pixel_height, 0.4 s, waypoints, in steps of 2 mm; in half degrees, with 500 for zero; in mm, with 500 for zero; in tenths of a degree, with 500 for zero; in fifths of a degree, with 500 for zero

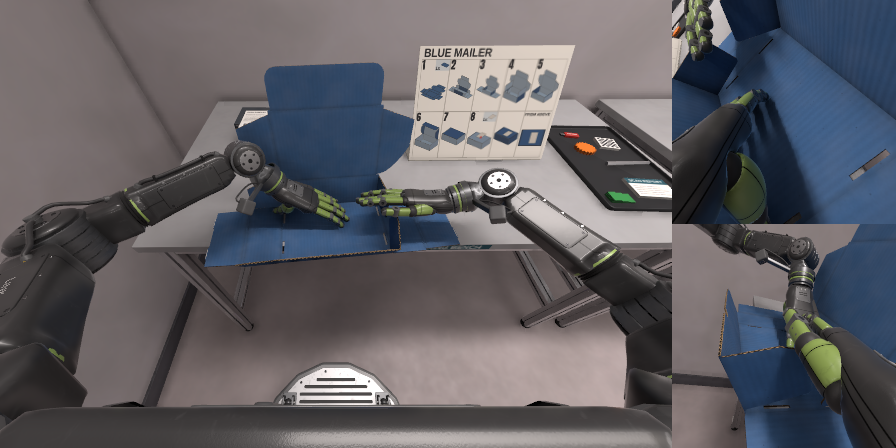R 128 451 330, -53 81 -26, -83 -44 34, 28, tips 55 104 74, 27 144 97, 4 150 106, -18 145 97, -40 122 85. L -82 498 385, -4 100 3, -100 -4 1, 96, tips -19 27 106, 27 -141 99, 6 -155 100, -17 -145 97, -39 -125 84. Base. Head 0 52. Camera 1310, 0 79 62, 100 0 0

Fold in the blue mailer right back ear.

R391231429499500500499t500500500i500500500m500501498r500500501l499500500 L303228400497500503500t504496505i498502502m501511512r500500500l500500500 B500500500
